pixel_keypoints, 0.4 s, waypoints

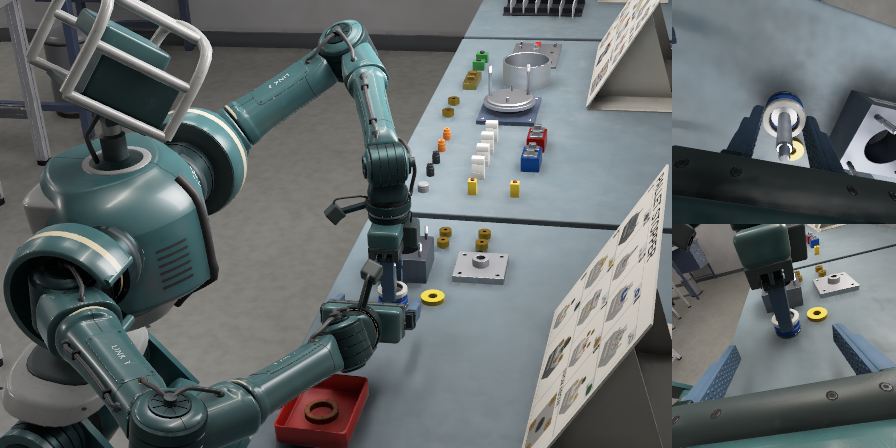R 63 120 1674, 24 -18 95, 97 4 -24, 105. L 89 96 1771, 7 89 46, 23 -46 86, 46. Base. Camera 943, -7 -89 -46

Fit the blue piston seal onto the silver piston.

L552493502559580499552607504 B500500500
